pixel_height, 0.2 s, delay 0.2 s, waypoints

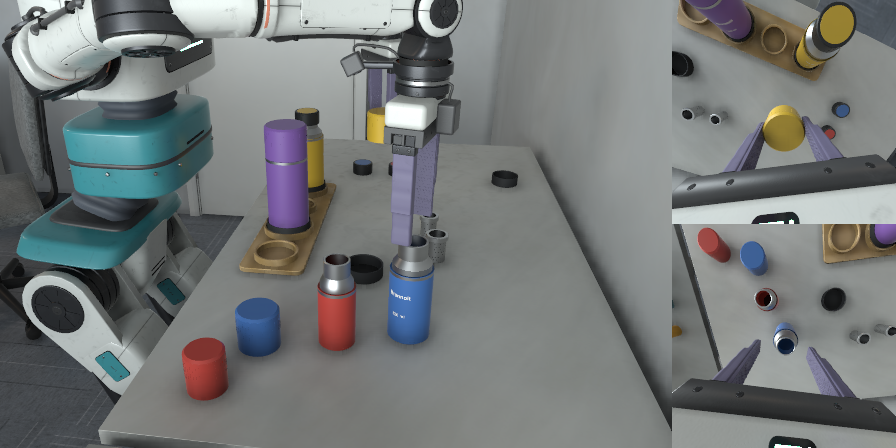R 100 321 690, 0 100 0, 40 0 92, 86. L 97 325 1178, 1 100 0, -37 0 93, 67. Base. Camera 501, 0 43 90, 100 0 0

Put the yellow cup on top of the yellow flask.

R412218181501500500500 L340092231500500501490 B500500500
